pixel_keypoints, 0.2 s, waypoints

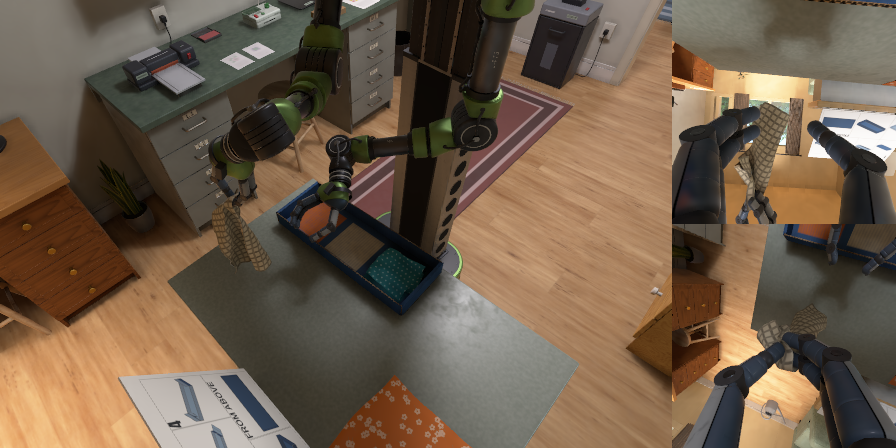R -219 -61 863, -17 55 82, 91 41 -8, 0, tips 0 -7 146, 12 7 148, -12 6 148. L -79 13 1040, -64 76 -9, 69 52 -50, 52, tips 0 35 146, 12 -34 147, -12 -34 147. Base. Camera 950, -7 -64 -77

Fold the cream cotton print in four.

R395399500t500512496i500491497m500490496 L498454500479518498459494502t500500500i500500500m500500500 B500500500
